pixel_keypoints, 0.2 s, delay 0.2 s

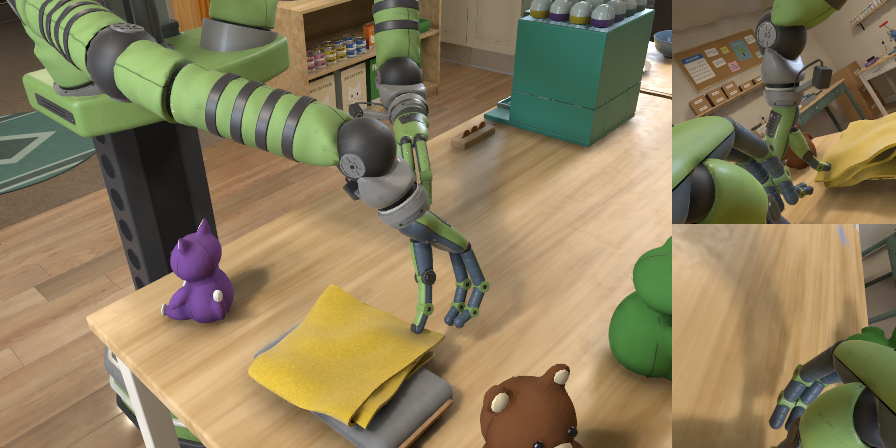R 132 126 838, 2 99 12, 92 -6 38, 40, tips 16 15 146, 23 67 144, 6 72 143. L 123 -28 977, 11 99 -3, -5 3 100, 39, tips 15 -14 146, 23 -68 144, 6 -68 144. Camera 613, -6 -85 -53

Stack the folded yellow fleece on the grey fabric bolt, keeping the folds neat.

R595505493583644499618632497t499500500i500500500m500496501 L570357500575473497582470502t500500500i500500500m500499500
